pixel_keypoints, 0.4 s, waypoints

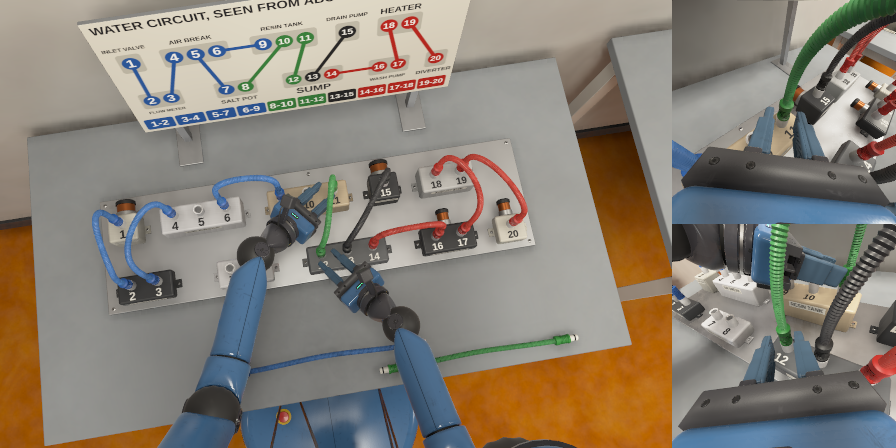R -12 83 1272, -64 -54 55, 71 -69 14, 29. L -30 -66 1276, 59 -57 57, 76 64 -13, 29. Base. Camera 1361, 0 -21 -98

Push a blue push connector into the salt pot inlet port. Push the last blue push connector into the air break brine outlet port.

R546636480506617504517588499 L416551467454532494440506490 B500500500
